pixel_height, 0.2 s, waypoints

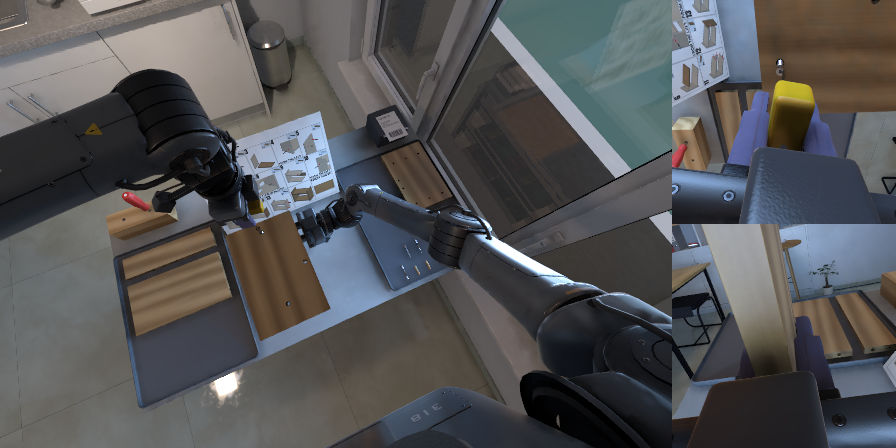R -158 754 211, -91 -2 -41, -41 0 91, 20. L -175 525 201, 1 100 -2, 21 -3 -98, 26. Base. Camera 961, 0 94 33, 100 0 0

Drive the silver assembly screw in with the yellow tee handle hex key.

R276240206500500499480 L246214433500509500475 B500500500
